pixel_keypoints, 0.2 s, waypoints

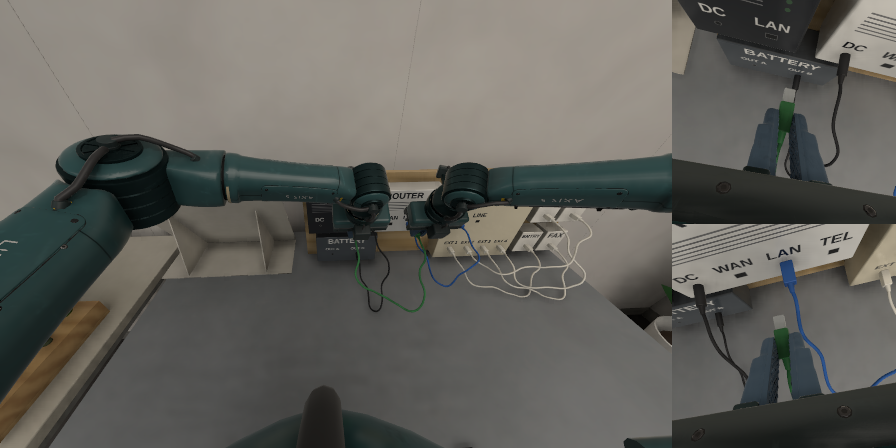R 202 18 551, -2 37 93, 100 -3 3, 12. L 47 22 546, -2 38 92, 100 -3 4, 12. Base. Camera 1334, 0 -80 -60

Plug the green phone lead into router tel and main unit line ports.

R602479500576510500585509500 L524480500523512500515512500 B500478500
